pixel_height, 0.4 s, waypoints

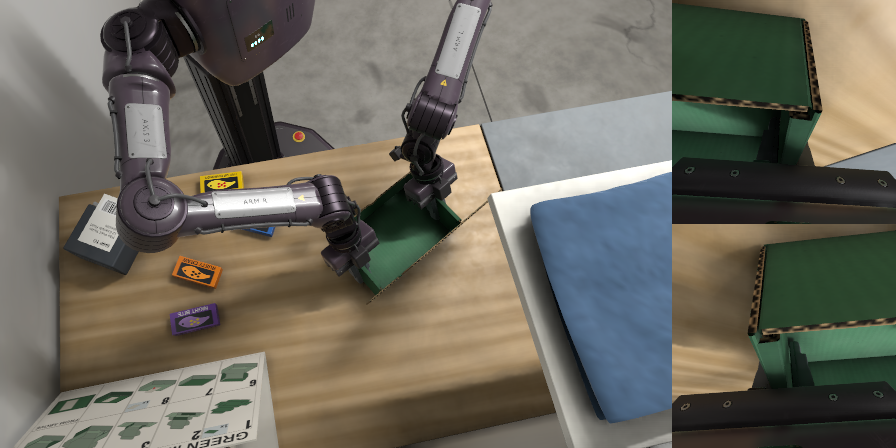R 64 1032 245, 30 88 -36, 77 0 64, 13. L 240 1032 392, 32 88 -36, 76 0 65, 10. Base. Camera 1054, 1 94 33, 100 -1 0

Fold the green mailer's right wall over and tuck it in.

R365269022498500498495 L440206023498500499497
